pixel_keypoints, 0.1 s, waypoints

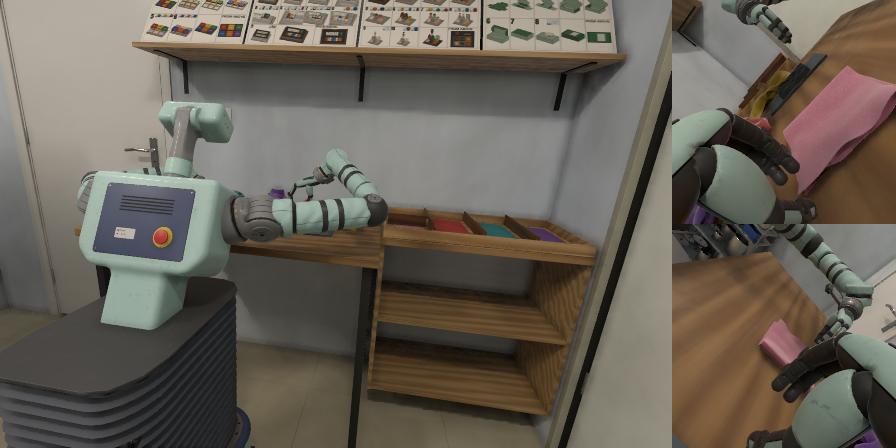R -132 -71 1184, -23 93 29, -96 -26 8, 35, tips 12 15 104, 18 63 105, 4 64 105. L -467 -67 1336, 32 92 22, -94 28 17, 23, tips 13 -22 104, 18 -57 105, 3 -57 105. Base. Camera 1158, 6 -96 -27

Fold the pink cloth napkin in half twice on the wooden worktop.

R469421499471473499454465500t500500500i500500500m500500500 L368428496374473498385467498t500503500i500498500m500497500 B500500500
